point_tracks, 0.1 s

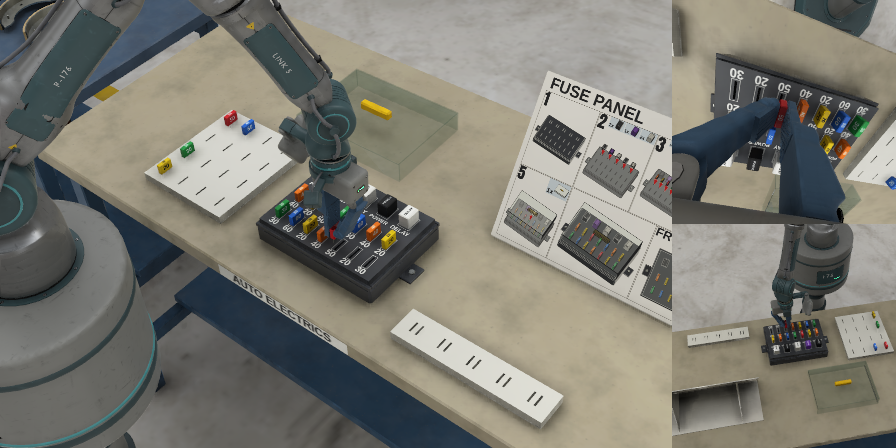R -1 6 1611, 5 70 72, -76 -44 48, 8. Base. Camera 1221, -8 -71 -70
0: (330.8, 173.8, 1.525)
1: (340.6, 230.1, 1.604)
2: (328.0, 222.7, 1.617)
base: (0.000, 0.000, 0.000)

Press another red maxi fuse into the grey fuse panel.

0: (331.4, 176.7, 1.528)
1: (339.4, 231.7, 1.610)
2: (330.4, 226.4, 1.619)
